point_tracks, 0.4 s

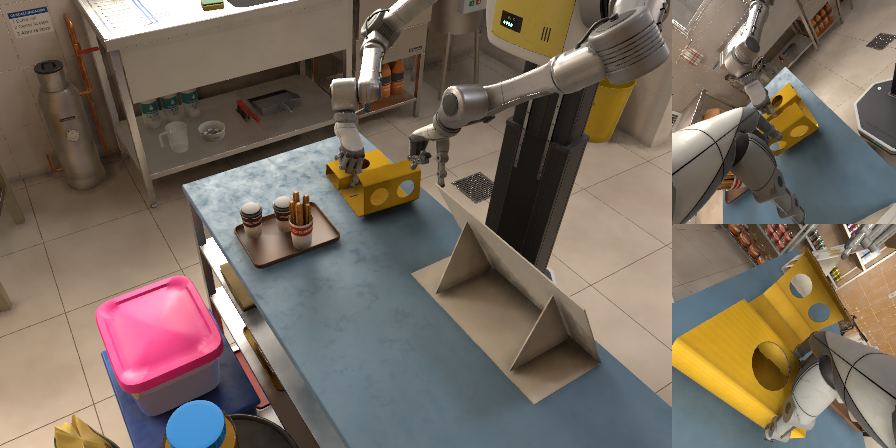R 29 -147 1736, -26 78 57, 40 62 -67, 60, tips 10 -4 134, 17 97 136, 8 49 70, -11 46 60. L 224 -126 1453, -3 88 47, 51 42 -75, 71, tips 9 10 133, 16 -107 136, 7 -47 81, -11 -43 71. Base. Camera 1055, 0 -75 -66
0: (356.4, 137.2, 1.668)
1: (339.3, 165.0, 1.763)
2: (350.7, 180.6, 1.709)
3: (0.010, -0.004, 0.134)
4: (0.017, 0.097, 0.136)
5: (0.008, 0.049, 0.070)
6: (-0.011, 0.046, 0.060)
10: (432.1, 124.2, 1.396)
11: (438.7, 178.2, 1.419)
12: (415.3, 164.9, 1.487)
13: (0.009, 0.010, 0.133)
14: (0.016, -0.107, 0.136)
15: (0.007, -0.047, 0.081)
16: (-0.011, -0.043, 0.071)
base: (0.000, 0.000, 0.000)

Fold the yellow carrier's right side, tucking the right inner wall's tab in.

0: (354.6, 140.1, 1.683)
1: (339.0, 168.9, 1.774)
2: (348.2, 181.5, 1.731)
3: (0.011, 0.034, 0.134)
4: (0.019, 0.065, 0.135)
5: (0.007, 0.049, 0.068)
6: (-0.011, 0.046, 0.061)
10: (431.6, 124.3, 1.396)
11: (438.3, 178.3, 1.418)
12: (415.0, 165.1, 1.487)
13: (0.009, 0.009, 0.133)
14: (0.016, -0.112, 0.134)
16: (-0.011, -0.044, 0.071)
